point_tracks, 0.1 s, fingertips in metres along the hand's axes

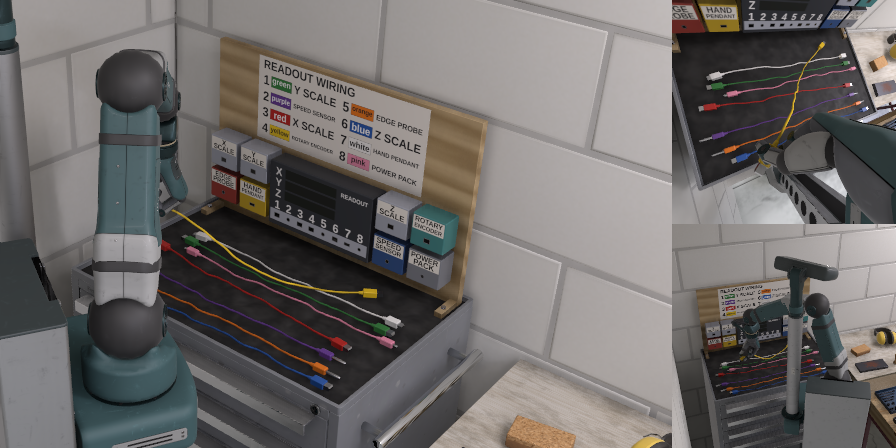R -360 -24 1935, -65 63 42, 75 62 23, 0, tips 52 46 116, 21 44 118, 5 41 64. Base. Camera 1118, 6 -87 -48
0: (181.8, 168.4, 1.884)
1: (140.4, 206.8, 1.933)
2: (148.8, 213.3, 1.937)
3 thumb: (0.052, 0.046, 0.116)
4 index: (0.021, 0.044, 0.118)
5 middle: (0.005, 0.041, 0.064)
base: (0.000, 0.000, 0.000)

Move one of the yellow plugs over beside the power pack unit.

0: (181.8, 168.8, 1.879)
1: (140.1, 207.7, 1.926)
2: (148.7, 214.2, 1.931)
3 thumb: (0.051, 0.047, 0.116)
4 index: (0.021, 0.043, 0.118)
